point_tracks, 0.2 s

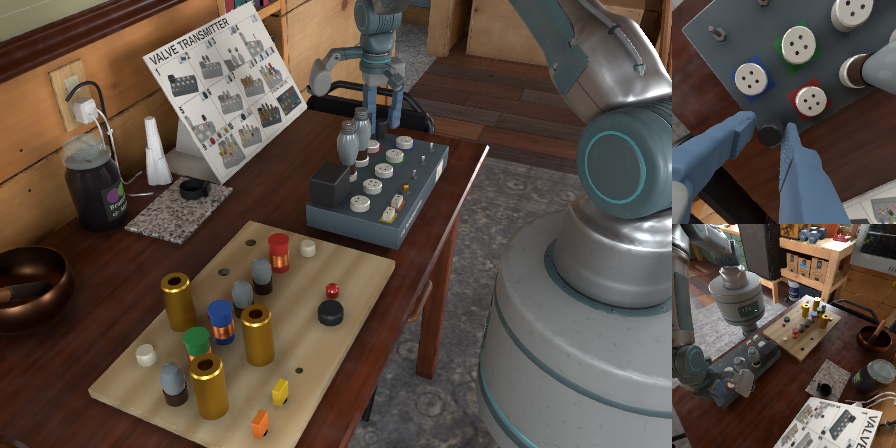R 84 -221 1331, 0 80 59, -96 17 -22, 36. Camera 696, 0 -80 -59
0: (374.5, 73.6, 1.260)
1: (384.3, 122.9, 1.337)
2: (360.7, 126.2, 1.325)

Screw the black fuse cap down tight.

0: (376.5, 74.5, 1.253)
1: (383.1, 121.8, 1.339)
2: (365.5, 129.6, 1.309)
